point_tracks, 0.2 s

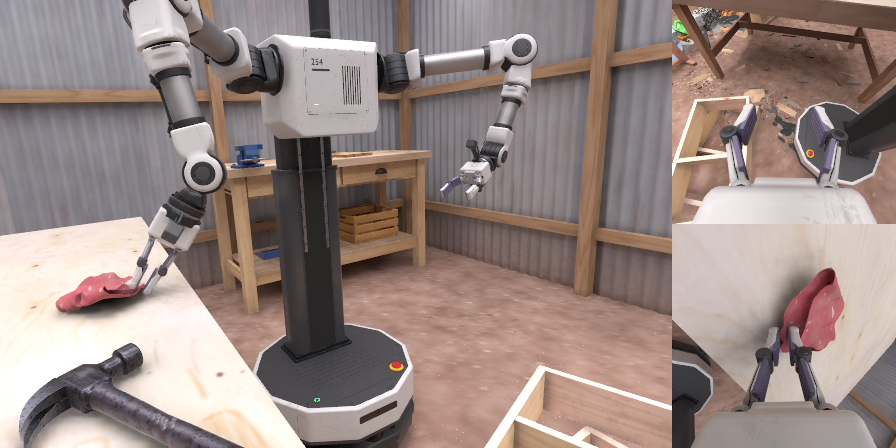R -334 101 701, -50 87 0, -80 -46 -37, 11. L 342 -87 1145, -66 58 -47, -65 -13 75, 70. Camera 1035, -6 -97 -22
0: (177.1, 221.4, 0.701)
1: (151.4, 284.8, 0.707)
2: (134.0, 277.6, 0.695)
10: (476.4, 170.3, 1.202)
11: (442.0, 191.2, 1.179)
12: (469.7, 193.5, 1.112)

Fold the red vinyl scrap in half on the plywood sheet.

0: (178.6, 218.2, 0.701)
1: (152.9, 281.6, 0.707)
2: (135.5, 274.4, 0.695)
